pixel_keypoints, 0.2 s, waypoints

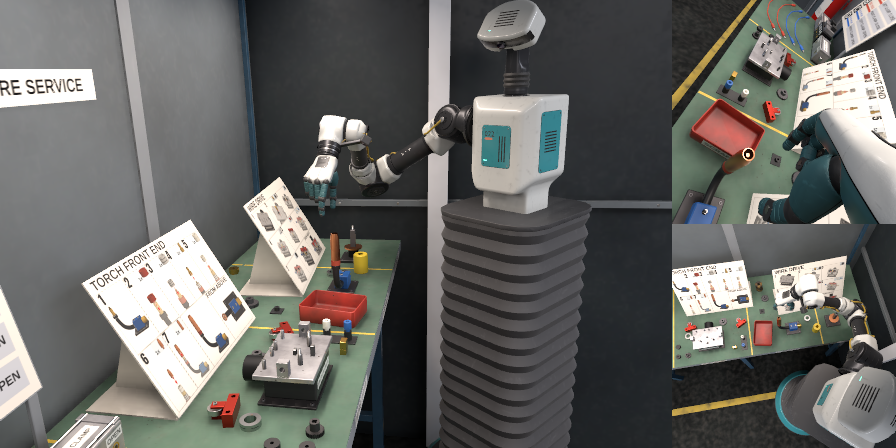R -23 -44 1430, 4 96 29, -36 28 -89, 39, tips 16 9 124, 15 84 125, 6 43 73, -10 41 64, -21 39 59. Base. Camera 600, -4 -96 -27

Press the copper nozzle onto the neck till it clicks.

R486402508493463510483472505t500499500i500500500m500500500r500499501l500500501 B500500500
